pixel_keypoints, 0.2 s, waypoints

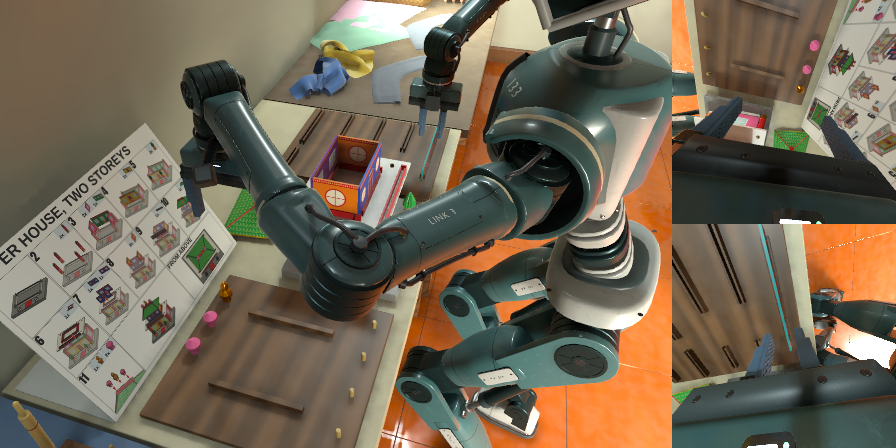R 223 -218 1240, 0 75 66, 95 19 -23, 30. L -156 -14 803, 1 76 65, -95 -19 23, 110. Base. Camera 749, 0 -76 -65

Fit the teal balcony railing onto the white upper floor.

R598302512582369510603374511 L386385501360472501436497500 B500500500
